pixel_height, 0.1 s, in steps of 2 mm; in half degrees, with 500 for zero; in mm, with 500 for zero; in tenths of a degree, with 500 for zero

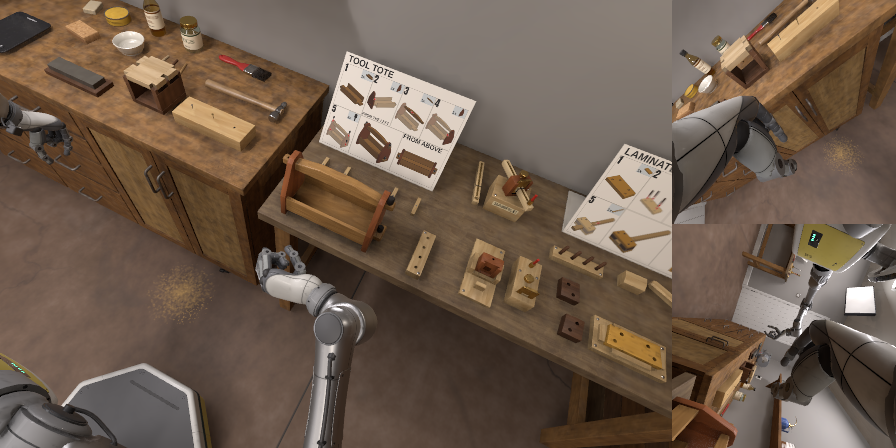R -52 720 383, -21 27 94, -98 -9 -19, 18, tips 15 27 134, 16 74 135, 7 47 80, -11 43 71. L -670 833 709, -9 98 -19, -43 -21 -88, 18, tips 15 -26 134, 16 -75 136, 7 -47 80, -11 -43 71. Base. Camera 1815, 9 84 54, 99 -10 0

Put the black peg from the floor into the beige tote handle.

R277252547500500500499t500500500i500500500m500500500r500500499 L057154491500500500499t500500500i500500500m500500500r500500499 B516552500
